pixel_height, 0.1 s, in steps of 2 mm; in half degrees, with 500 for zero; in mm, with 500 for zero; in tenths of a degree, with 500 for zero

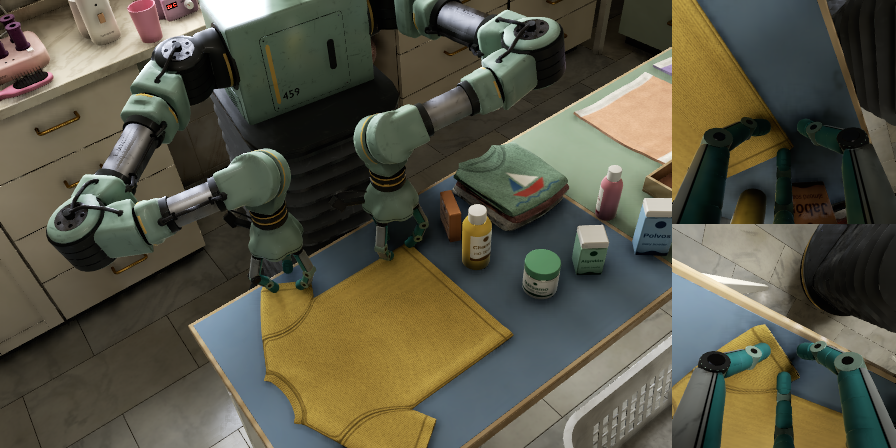R -195 864 757, 0 100 0, 85 0 53, 35, tips 0 -26 146, 22 13 147, -22 13 147. L -2 864 821, 0 100 0, -56 0 83, 36, tips 0 26 147, 22 -13 146, -22 -13 146. Base. Camera 1704, -9 70 71, 99 12 0

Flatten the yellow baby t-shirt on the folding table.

R286278419500500500501t500500500i500500500m500500500 L393243418500500500501t500500500i500500500m500500500
